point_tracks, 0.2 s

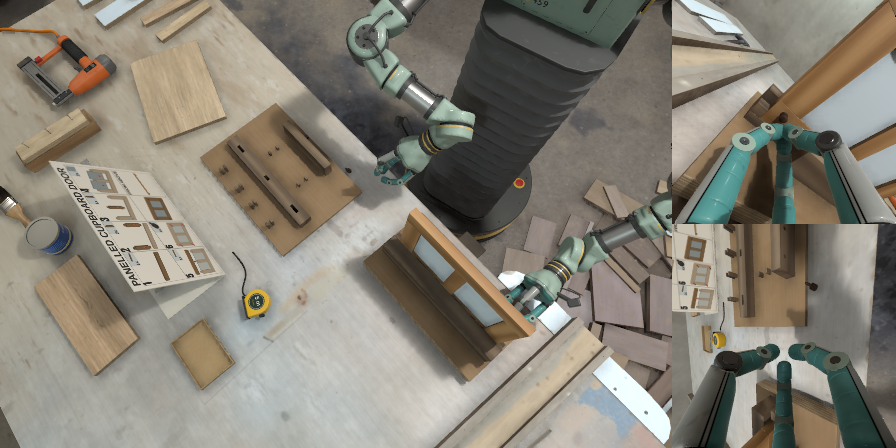R 125 -135 1132, -63 38 68, 77 21 60, 13, tips 0 -15 146, 12 7 146, -12 8 147. L 425 227 1034, -76 64 -13, -24 -46 -85, 0, tips 0 5 145, 4 -4 147, -6 -3 146. Base. Camera 1157, -4 -34 -94
0: (416.0, 150.4, 1.050)
1: (377.5, 170.7, 1.122)
2: (386.2, 174.2, 1.142)
3: (0.000, -0.015, 0.146)
4: (0.012, 0.007, 0.146)
5: (-0.012, 0.008, 0.147)
10: (543.0, 283.8, 1.049)
11: (509.2, 314.8, 1.025)
12: (508.3, 317.1, 1.042)
13: (0.000, 0.005, 0.145)
14: (0.004, -0.004, 0.147)
15: (-0.006, -0.003, 0.146)
base: (0.000, 0.000, 0.000)

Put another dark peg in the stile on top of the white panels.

0: (397.2, 143.8, 1.044)
1: (366.8, 163.0, 1.138)
2: (377.2, 166.9, 1.150)
4: (0.012, 0.008, 0.146)
5: (-0.012, 0.007, 0.146)
10: (543.1, 283.8, 1.049)
11: (510.1, 312.8, 1.010)
12: (507.6, 319.0, 1.058)
13: (0.000, -0.019, 0.129)
14: (-0.028, 0.016, 0.116)
15: (0.024, 0.014, 0.118)
